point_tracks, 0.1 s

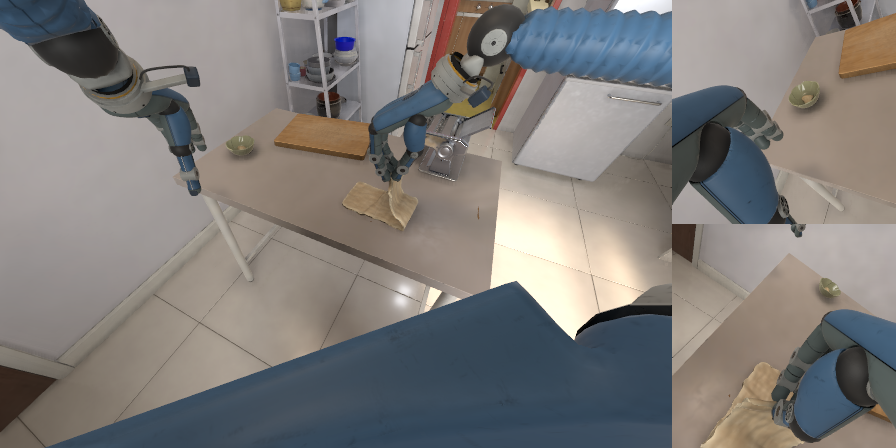R 148 -133 643, 9 70 71, -90 -25 36, 0, tips 27 66 196, 36 90 199, 7 87 197, -22 86 194. L -347 -150 613, 0 67 74, 32 71 -63, 154, tips 26 17 196, 37 -167 198, 7 -168 200, -22 -169 194. Camera 523, 0 -67 -75
0: (396.1, 126.3, 0.558)
1: (396.0, 172.2, 0.640)
2: (388.4, 170.8, 0.647)
3: (0.027, 0.066, 0.196)
4: (0.036, 0.090, 0.199)
5: (0.007, 0.087, 0.197)
6: (-0.022, 0.086, 0.194)
10: (169.9, 113.3, 0.523)
11: (192.2, 183.3, 0.558)
12: (195.2, 144.1, 0.668)
13: (0.026, 0.017, 0.196)
14: (0.037, -0.167, 0.198)
15: (0.007, -0.168, 0.200)
16: (-0.022, -0.169, 0.194)

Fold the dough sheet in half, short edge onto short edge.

0: (390.3, 121.0, 0.557)
1: (390.9, 167.6, 0.639)
2: (383.4, 166.3, 0.646)
3: (0.029, 0.082, 0.190)
4: (0.036, 0.078, 0.195)
5: (0.007, 0.086, 0.197)
6: (-0.022, 0.087, 0.194)
10: (169.8, 113.3, 0.523)
11: (192.3, 183.3, 0.558)
12: (195.2, 144.1, 0.668)
